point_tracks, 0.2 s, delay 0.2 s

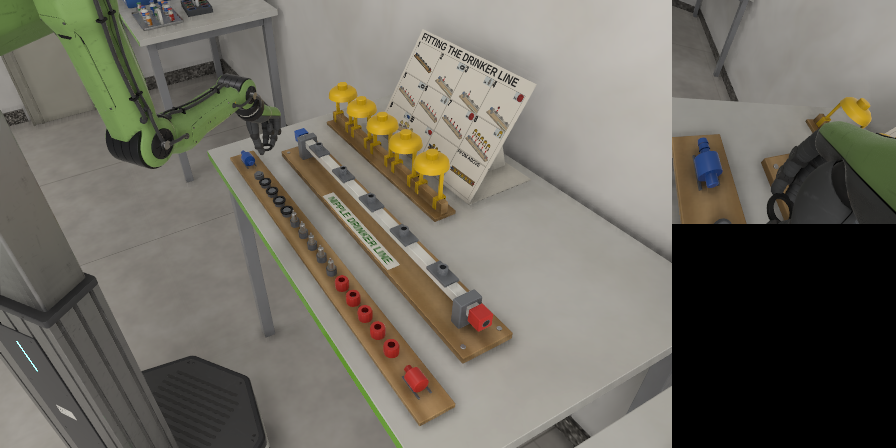R -176 -197 1339, 6 77 63, 36 -61 71, 23, tips 15 27 124, 24 64 125, 6 66 125, -10 42 57. Base. Camera 786, -7 -77 -63
0: (256.9, 100.2, 1.264)
1: (260.5, 148.6, 1.324)
2: (268.3, 140.0, 1.355)
3: (0.015, 0.027, 0.124)
4: (0.024, 0.064, 0.125)
5: (0.006, 0.066, 0.125)
6: (-0.010, 0.042, 0.057)
base: (0.000, 0.000, 0.000)

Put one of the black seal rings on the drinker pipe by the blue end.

0: (286.6, 88.4, 1.251)
1: (289.2, 136.1, 1.318)
2: (295.5, 130.9, 1.336)
3: (0.016, 0.034, 0.122)
4: (0.023, 0.061, 0.123)
5: (0.006, 0.061, 0.124)
6: (-0.011, 0.043, 0.056)
